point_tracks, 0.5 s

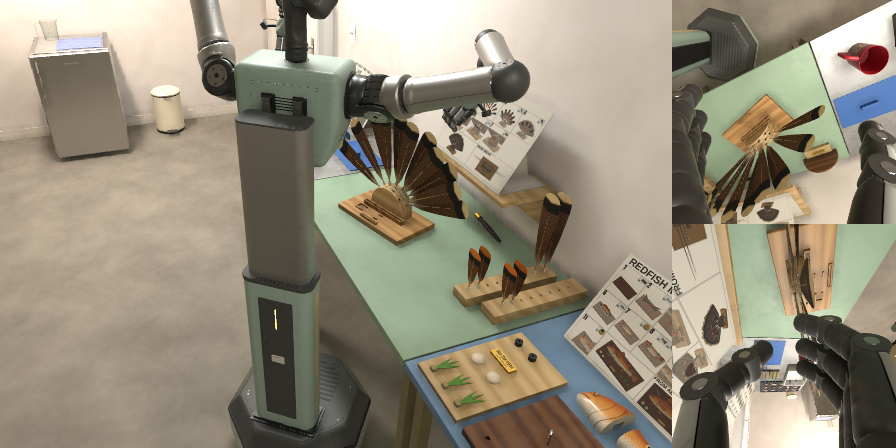R 390 -331 1747, -26 59 77, -84 25 -48, 19, tips 0 -19 145, 23 17 146, 0 18 147, -23 17 147. L -170 -592 1932, -1 84 54, 15 -53 83, 126, tips 0 76 145, 23 -74 147, 0 -74 147, -23 -74 147. Base. Camera 1120, 1 -84 -54
0: (471.8, 92.8, 1.655)
1: (459.3, 120.4, 1.756)
2: (450.6, 122.3, 1.738)
3: (0.000, -0.019, 0.145)
4: (0.023, 0.017, 0.146)
5: (0.000, 0.018, 0.147)
6: (-0.023, 0.017, 0.147)
10: (286.6, 23.6, 1.867)
11: (292.3, 52.9, 1.992)
12: (283.1, 64.2, 1.871)
13: (0.000, 0.076, 0.145)
14: (0.023, -0.074, 0.147)
15: (0.000, -0.074, 0.147)
16: (-0.023, -0.074, 0.147)
base: (0.000, 0.000, 0.000)

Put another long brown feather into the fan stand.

0: (505.0, 109.0, 1.592)
1: (489.9, 134.7, 1.698)
2: (480.9, 136.7, 1.682)
5: (0.000, 0.017, 0.147)
10: (287.1, 23.4, 1.868)
11: (292.7, 52.8, 1.993)
12: (283.5, 64.0, 1.872)
